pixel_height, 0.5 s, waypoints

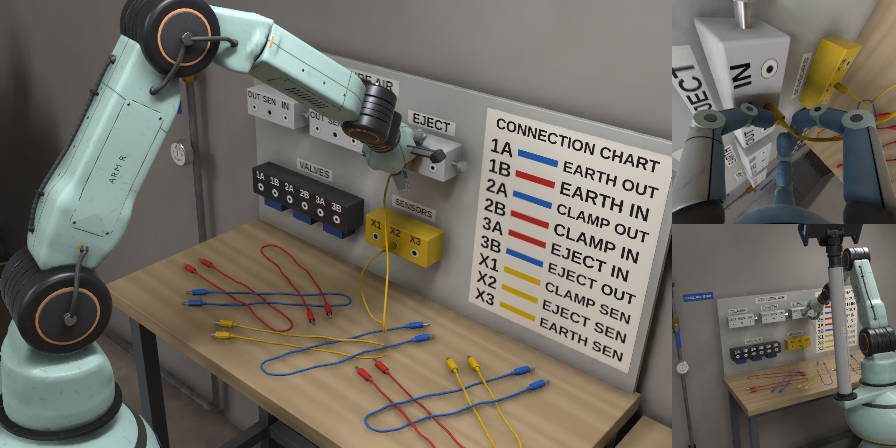R 122 559 1316, 27 65 71, -73 62 -29, 21, tips 0 -19 133, 16 9 132, -16 10 133. Base. Camera 880, 0 46 89, 100 0 0

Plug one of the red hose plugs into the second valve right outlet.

R386164340501508503501t500501500i501501500m500500500 B500500500
